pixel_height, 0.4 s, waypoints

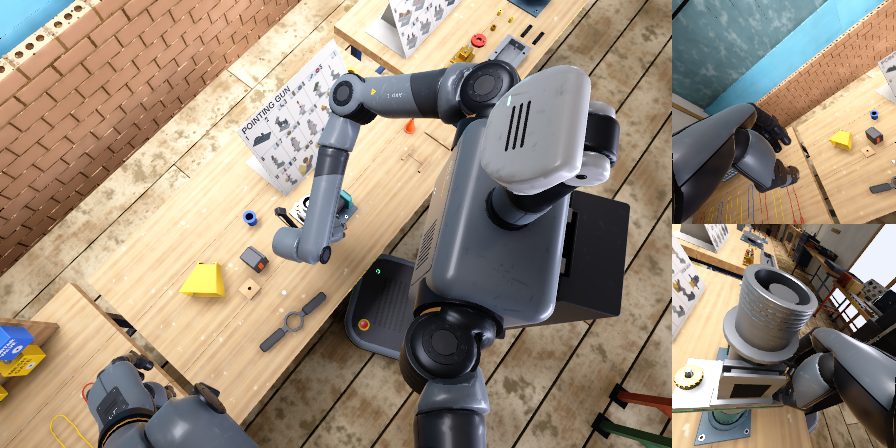R -27 1119 324, -7 98 17, 92 0 38, 17, tips 16 31 123, 25 64 124, 6 64 124, -13 40 59. L -266 644 -43, 0 100 0, 80 0 -59, 32, tips 17 -23 124, 26 -71 125, 6 -71 124, -13 -40 66. Base. Camera 1302, 0 96 29, 100 0 0

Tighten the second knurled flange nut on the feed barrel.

R325230184500431500506t500498500i500504500m500503500r500500502 L154381659500500500499t500500500i500499500m500500500r500500500 B500500500
